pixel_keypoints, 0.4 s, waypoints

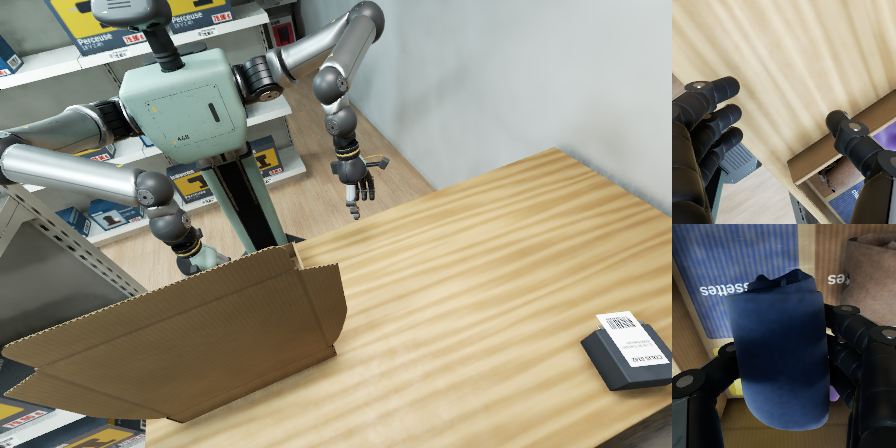R -320 159 802, 13 69 72, 93 -33 15, 35, tips 0 -27 145, 23 27 147, 0 26 146, -23 26 147. L 67 -55 829, 24 78 57, -31 62 -72, 68, tips 0 44 145, 23 -42 147, 0 -42 147, -23 -42 147. Base. Camera 805, -12 -66 -74

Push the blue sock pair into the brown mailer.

R363576570375615565391606562t500501500i500500500m500499500r500500500 L514411500519484496527455503t500500500i500500500m500500500r500500500 B500500500
